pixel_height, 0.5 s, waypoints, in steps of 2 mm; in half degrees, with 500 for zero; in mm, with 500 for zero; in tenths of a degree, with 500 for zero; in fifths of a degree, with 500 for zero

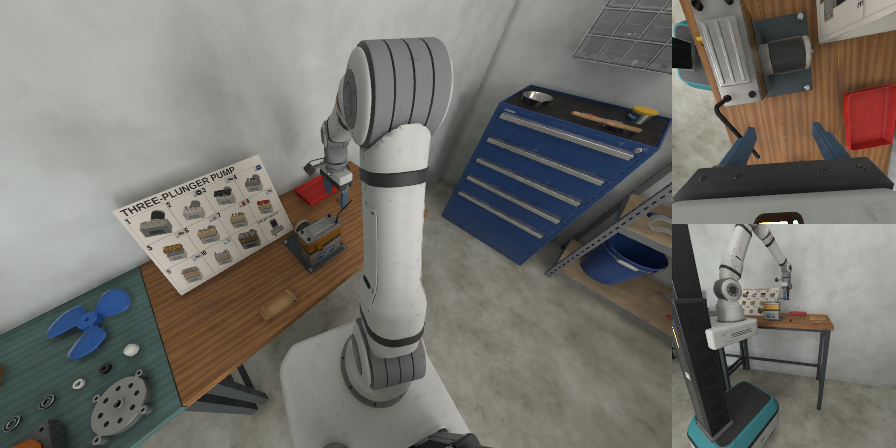R -2 515 572, 0 100 0, -59 0 81, 80. Base. Head -20 49. Camera 1484, 0 75 66, 100 0 0

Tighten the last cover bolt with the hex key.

R338217485500487499500 B500500500
